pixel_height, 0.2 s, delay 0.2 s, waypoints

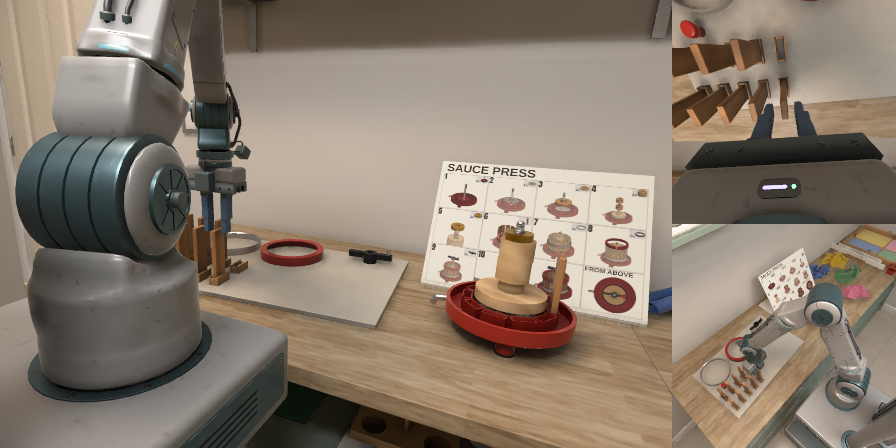R -233 212 785, 0 100 0, 94 0 -34, 29. Base. Camera 344, 1 24 97, 100 -4 0

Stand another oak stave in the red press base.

R217231118 B500500500
